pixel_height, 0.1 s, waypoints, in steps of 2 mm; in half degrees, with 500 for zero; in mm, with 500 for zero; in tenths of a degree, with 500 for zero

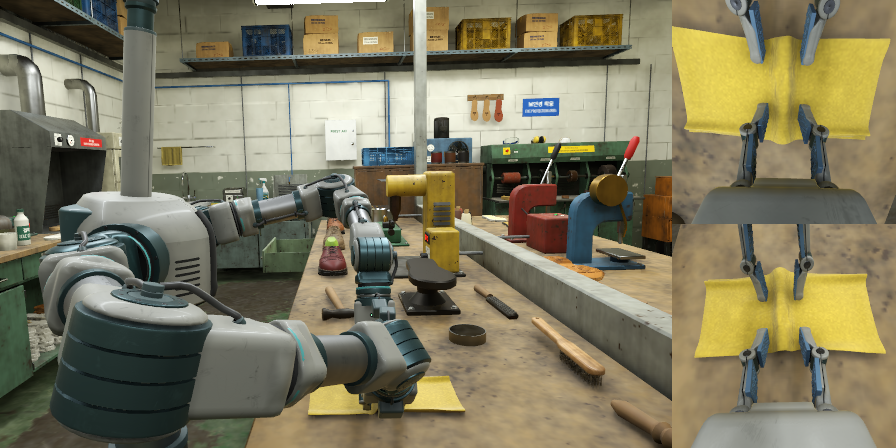R 65 372 706, 0 66 75, 100 1 -1, 40. L 62 373 784, 0 95 -32, -100 1 1, 40. Base. Camera 1242, 0 12 99, 100 3 0

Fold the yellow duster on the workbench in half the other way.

R383401433505500500512 L377380433496500500512 B500500500
